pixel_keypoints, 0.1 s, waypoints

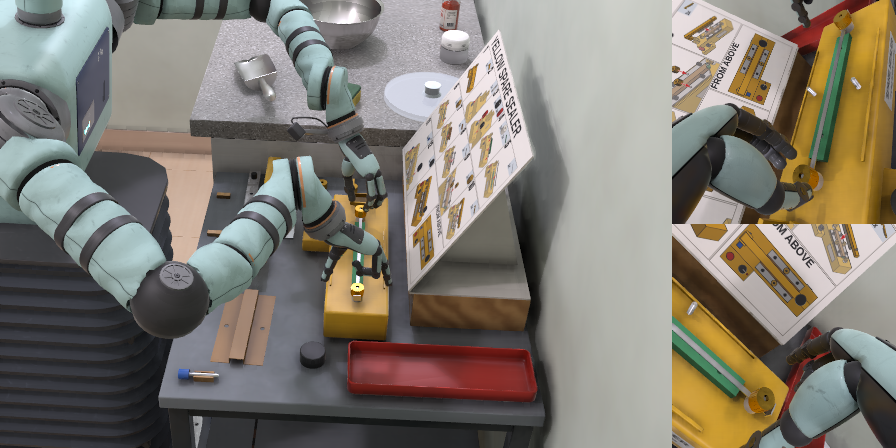R 33 85 1336, -4 80 60, 100 8 -4, 61, tips 13 -11 103, 13 89 104, 5 37 63. L 42 -41 1504, -3 80 60, -73 -43 53, 24, tips 13 -21 105, 18 -58 105, 3 -58 105. Base. Camera 1769, 4 -80 -60

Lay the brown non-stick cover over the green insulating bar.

R523487499494578499543583499t500504500i500495500m500500500 L526378499512457500533474498t500502500i500498500m499499500 B500500500
